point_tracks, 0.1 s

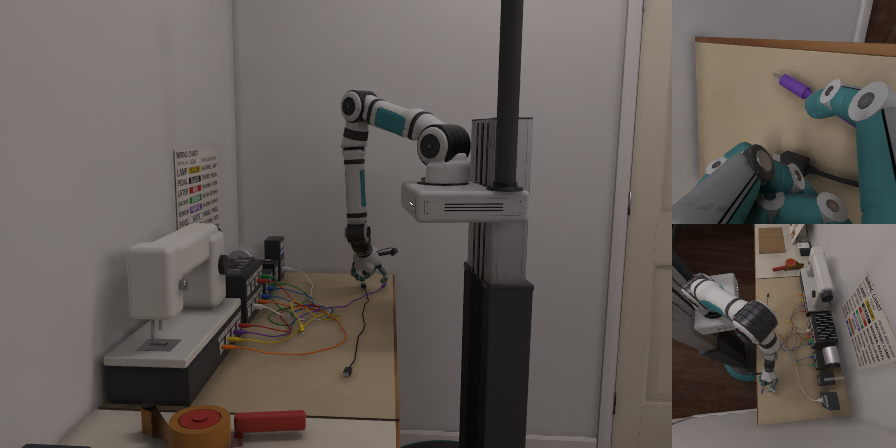R 134 189 2130, 25 64 73, -76 59 -26, 42, tips 0 25 112, 37 -12 146, -16 -18 80, -23 31 146, -30 -10 148. Base. Camera 561, 0 -99 -15
0: (365.1, 255.5, 2.042)
1: (378.5, 270.1, 2.138)
2: (365.7, 280.8, 2.121)
3: (0.000, 0.025, 0.112)
4: (0.037, -0.012, 0.146)
5: (-0.016, -0.018, 0.080)
6: (-0.023, 0.031, 0.146)
7: (-0.030, -0.010, 0.148)
base: (0.000, 0.000, 0.000)

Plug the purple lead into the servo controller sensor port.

0: (371.9, 255.5, 2.046)
1: (385.3, 269.9, 2.142)
2: (372.0, 280.9, 2.125)
3: (0.000, 0.028, 0.107)
5: (-0.016, -0.018, 0.082)
6: (-0.022, 0.031, 0.146)
7: (-0.029, -0.009, 0.147)
